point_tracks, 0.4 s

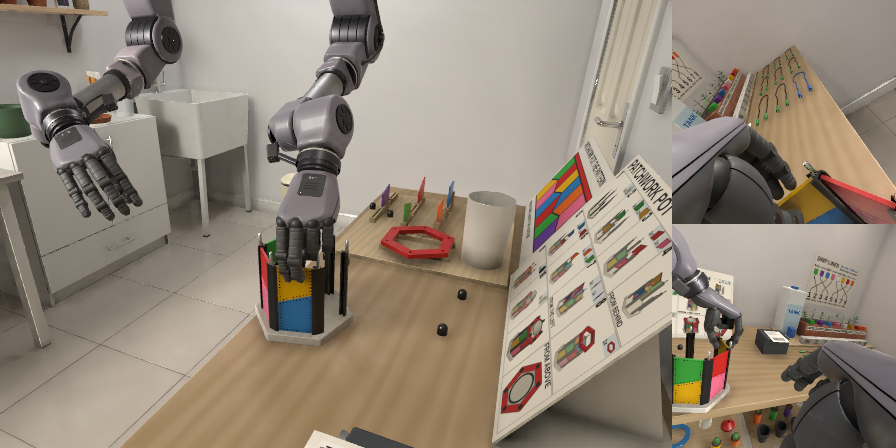R -330 -38 695, 44 83 34, 44 13 -89, 96, tips 15 -12 123, 26 105 124, 5 106 125, -16 106 122, -40 102 103. L -56 63 623, -3 95 30, 19 -29 94, 18, tips 15 -30 124, 22 -63 125, 5 -63 125, -11 -40 65, -27 -38 59. Base. Camera 426, 2 -92 -39
0: (78.4, 130.6, 0.655)
1: (126.5, 196.2, 0.746)
2: (127.6, 201.8, 0.643)
3: (0.015, -0.012, 0.123)
4: (0.026, 0.105, 0.124)
5: (0.005, 0.106, 0.125)
6: (-0.016, 0.106, 0.122)
7: (-0.040, 0.102, 0.103)
10: (295.6, 184.6, 0.587)
11: (299.1, 262.4, 0.640)
12: (291.8, 272.6, 0.605)
13: (0.015, -0.030, 0.124)
14: (0.022, -0.063, 0.125)
15: (0.005, -0.063, 0.125)
16: (-0.011, -0.040, 0.065)
17: (-0.027, -0.038, 0.059)
base: (0.000, 0.000, 0.000)

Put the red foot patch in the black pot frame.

0: (78.5, 130.6, 0.655)
1: (126.5, 196.2, 0.746)
2: (127.6, 201.8, 0.643)
10: (294.5, 160.1, 0.574)
11: (298.2, 241.7, 0.628)
12: (290.7, 250.8, 0.592)
14: (0.021, -0.063, 0.125)
16: (-0.011, -0.040, 0.066)
17: (-0.027, -0.038, 0.058)
